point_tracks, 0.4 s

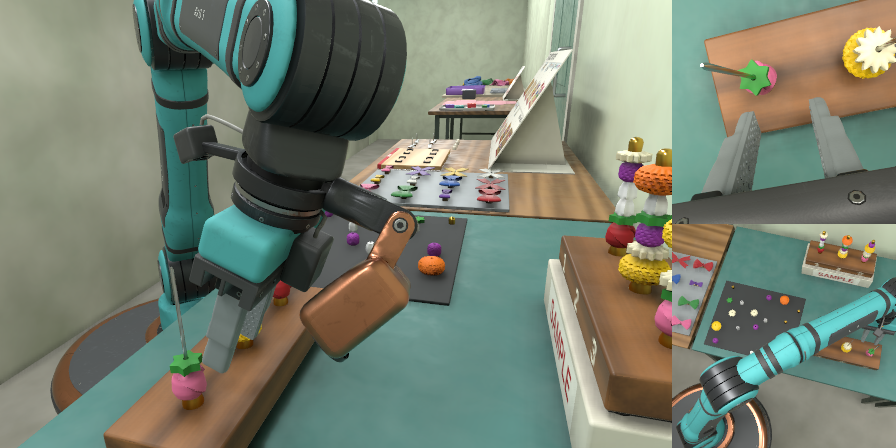R -82 91 378, -33 85 41, 30 -31 90, 38. Camera 301, -4 -95 -32
0: (274.3, 207.6, 0.329)
1: (214.5, 356.5, 0.352)
2: (250.4, 318.3, 0.404)

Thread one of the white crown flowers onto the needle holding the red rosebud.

0: (340.0, 179.8, 0.428)
1: (291.6, 295.3, 0.455)
2: (309.4, 274.6, 0.499)
